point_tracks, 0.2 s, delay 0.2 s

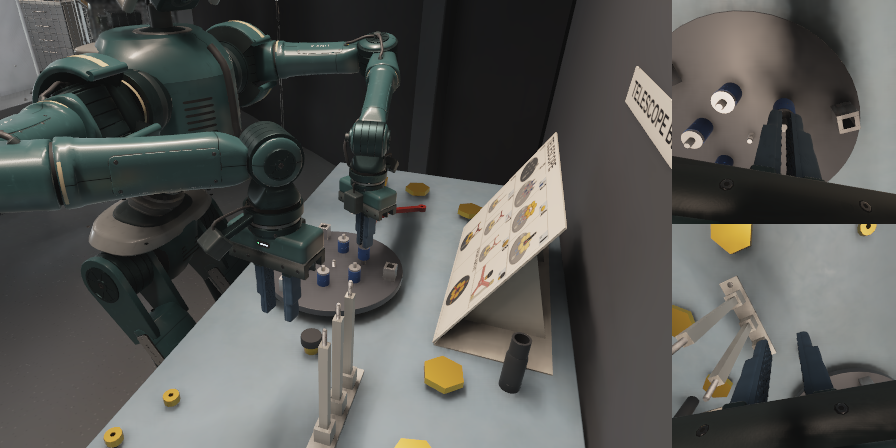R -73 107 617, -1 88 48, -87 -24 42, 26. L 57 31 936, -1 87 50, 65 39 -65, 7. Base. Camera 1382, 1 -87 -50
0: (273.7, 224.2, 0.560)
1: (293.5, 310.3, 0.608)
2: (264.7, 299.4, 0.627)
10: (366.5, 183.5, 0.876)
11: (368.4, 241.4, 0.927)
12: (359.2, 235.9, 0.945)
base: (0.000, 0.000, 0.000)

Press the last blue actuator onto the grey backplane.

0: (274.0, 224.4, 0.560)
1: (293.7, 310.4, 0.608)
2: (264.9, 299.5, 0.627)
10: (365.5, 190.1, 0.882)
11: (366.8, 246.4, 0.936)
12: (359.9, 242.3, 0.949)
